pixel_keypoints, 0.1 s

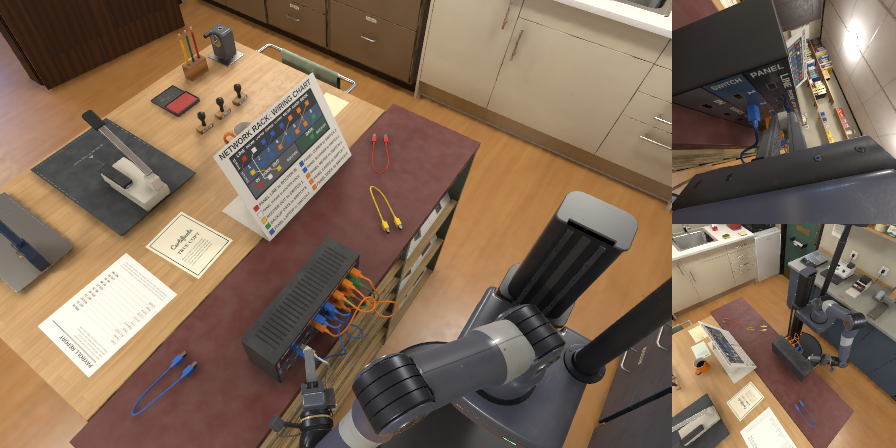R -60 298 1032, -13 -81 58, 1 -58 -81, 13. Base. Camera 2005, 0 -58 -82

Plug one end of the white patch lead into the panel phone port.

R478780500473698495472694505 B500500500
